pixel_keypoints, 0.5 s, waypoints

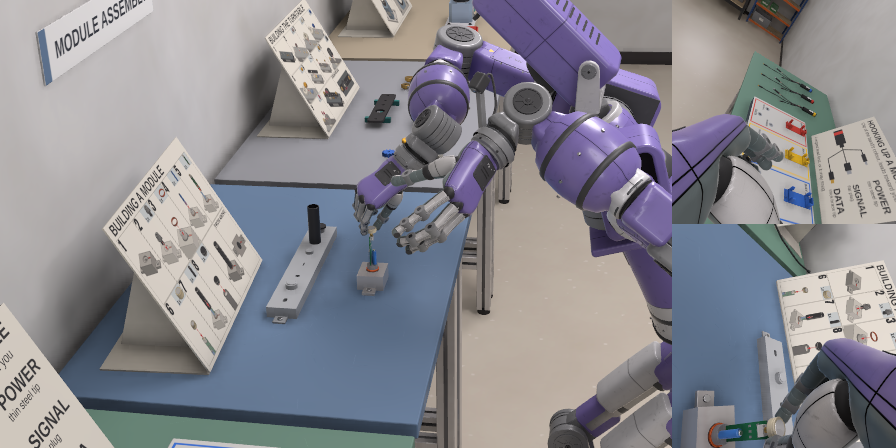R 65 5 2086, -21 69 69, -80 29 -53, 6, tips 15 32 125, 16 61 126, 7 44 67, -10 42 59. L 89 -24 1535, -87 37 32, 0 -64 77, 96, tips 15 12 123, 21 -106 124, 4 -106 125, -13 -107 122. Base. Camera 988, -5 -91 -41

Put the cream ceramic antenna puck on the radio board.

R551434502538501500529505501t501505499i501495499m500500501r500499501 L643421500
